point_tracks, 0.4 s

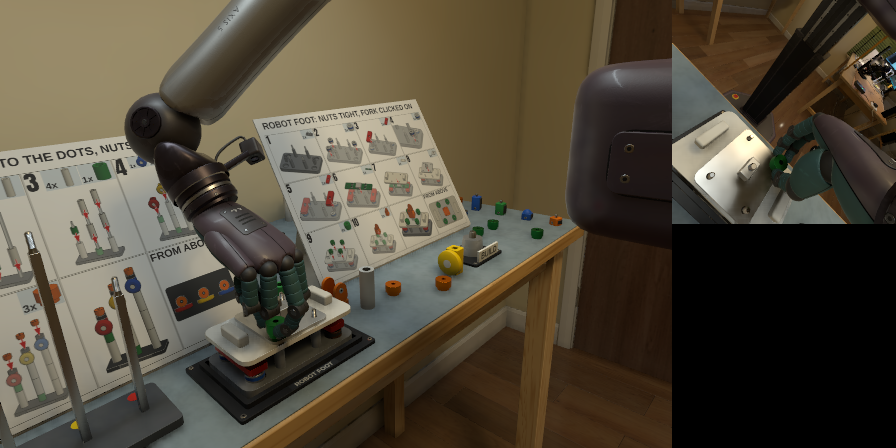R -67 105 498, 6 95 31, 84 12 -53, 14, tips 14 32 124, 24 61 125, 6 60 125, -10 41 64, -21 40 57. Base. Camera 329, -6 -95 -31
0: (261.7, 214.8, 0.460)
1: (262.2, 315.3, 0.507)
2: (285.8, 322.6, 0.489)
3: (0.014, 0.032, 0.124)
4: (0.024, 0.061, 0.125)
5: (0.006, 0.060, 0.125)
6: (-0.010, 0.041, 0.064)
7: (-0.021, 0.040, 0.057)
base: (0.000, 0.000, 0.000)

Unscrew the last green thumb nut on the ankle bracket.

0: (261.6, 214.8, 0.459)
1: (265.4, 318.1, 0.500)
2: (282.0, 320.1, 0.494)
3: (0.017, 0.046, 0.119)
4: (0.022, 0.052, 0.122)
5: (0.006, 0.053, 0.122)
6: (-0.010, 0.041, 0.060)
7: (-0.021, 0.040, 0.055)
